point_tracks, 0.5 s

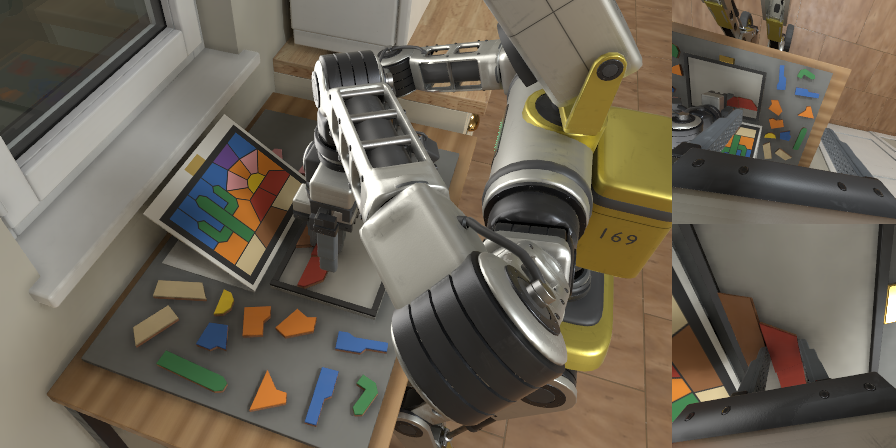R -17 34 1030, 0 66 75, 94 25 -22, 40. L 12 3 678, 0 66 75, -33 70 -63, 110. Base. Camera 839, 0 -66 -75
0: (325.2, 197.4, 0.940)
1: (311.3, 236.9, 1.036)
2: (340.7, 244.9, 1.023)
10: (345.9, 153.3, 0.588)
11: (326.4, 264.0, 0.637)
12: (359.8, 191.1, 0.718)
base: (0.000, 0.000, 0.000)

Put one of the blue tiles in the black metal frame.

0: (325.2, 196.3, 0.938)
1: (307.6, 234.9, 1.036)
2: (344.4, 245.0, 1.019)
